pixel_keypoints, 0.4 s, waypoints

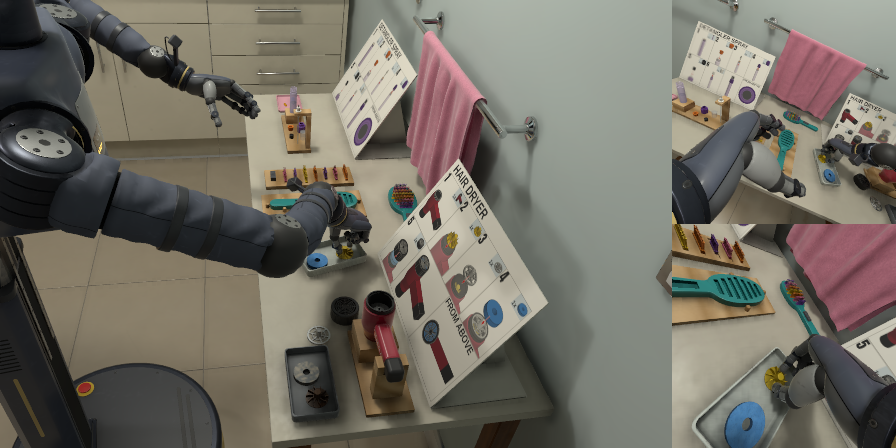R 21 51 1331, -6 77 63, 72 -41 57, 9, tips 15 29 124, 15 64 125, 7 43 74, -10 40 66, -22 39 59. L -231 -253 1325, 52 84 -12, -74 38 -55, 88, tips 15 5 124, 21 -98 126, 4 -98 125, -13 -99 122, -28 -99 105. Base. Camera 909, 6 -77 -63

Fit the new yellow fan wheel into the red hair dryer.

R512471501505534502511528499t500506500i501493500m500500500r500499499l500500500 L375275500380348498421326501t500500500i500499500r500500500l500500500 B500500500
